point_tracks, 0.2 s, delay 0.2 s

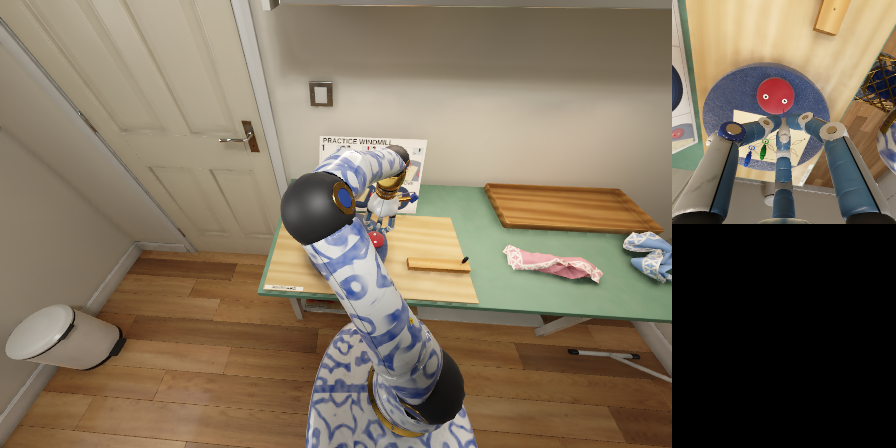R 137 10 741, 0 64 77, -34 72 -60, 9, tips 0 -12 146, 11 6 147, -11 5 146. Base. Head 0 50. Camera 1540, 0 -64 -77
0: (383.3, 199.4, 0.648)
1: (378.2, 222.8, 0.749)
2: (376.2, 229.3, 0.732)
3: (0.000, -0.012, 0.146)
4: (0.011, 0.006, 0.147)
5: (-0.011, 0.005, 0.146)
base: (0.000, 0.000, 0.000)
head: (-0.001, 0.878)

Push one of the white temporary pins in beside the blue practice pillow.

0: (382.7, 201.9, 0.655)
1: (377.5, 225.8, 0.753)
2: (376.1, 230.3, 0.741)
3: (0.000, -0.008, 0.144)
4: (0.006, 0.002, 0.144)
5: (-0.007, 0.003, 0.144)
head: (-0.004, 0.879)
